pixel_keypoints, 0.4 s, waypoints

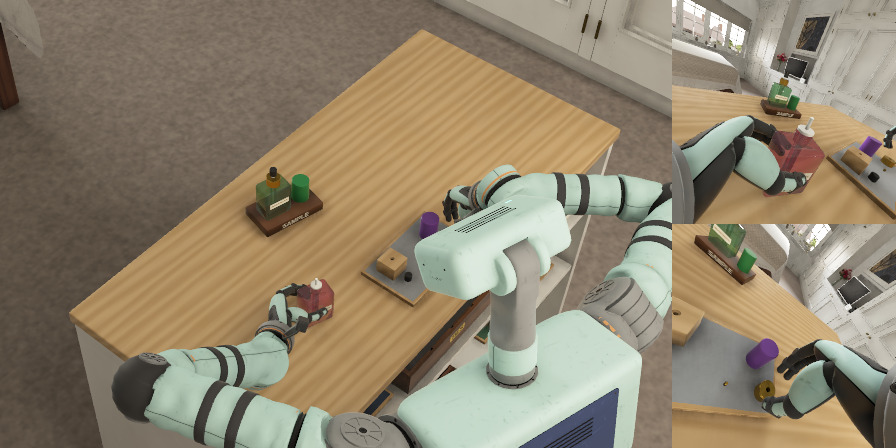R 224 2 2017, -4 67 74, -40 -69 61, 35, tips 12 15 104, 18 63 105, 3 64 105. L -38 136 1907, 74 -9 66, 56 63 -54, 34, tips 13 -15 104, 18 -62 105, 4 -63 105. Base. Camera 1544, 4 -67 -74

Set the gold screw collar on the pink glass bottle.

R626450512626532511610499513t500500500i500500500m500500500 L423630500484627502471604498t500477494i499515496m499509498
